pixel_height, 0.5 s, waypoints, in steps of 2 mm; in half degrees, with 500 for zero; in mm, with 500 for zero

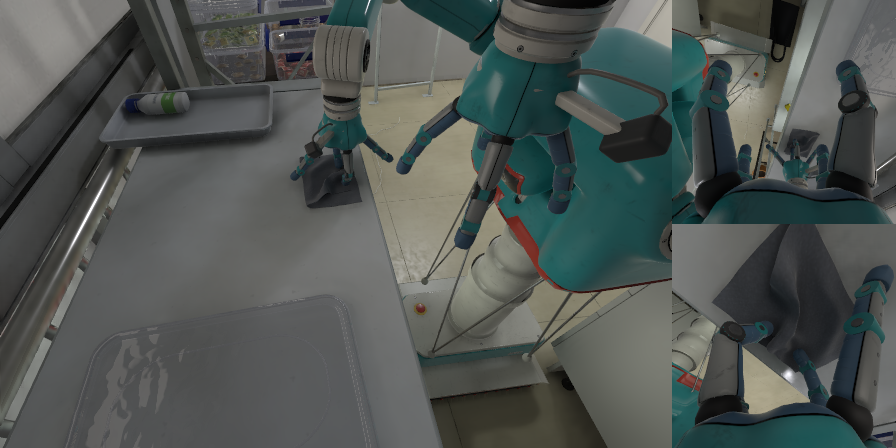R 4 396 465, 0 100 1, -25 -1 97, 36, tips 0 -25 123, 92 0 112, 0 25 123, -95 0 110. L 135 213 230, 0 100 1, -40 1 -92, 126, tips 0 73 123, 73 0 123, 0 -73 123, -73 0 123. Camera 1328, -1 77 64, 100 2 0

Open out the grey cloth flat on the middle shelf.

R341170466500500500464t500517494i494500504m500476490r508500507
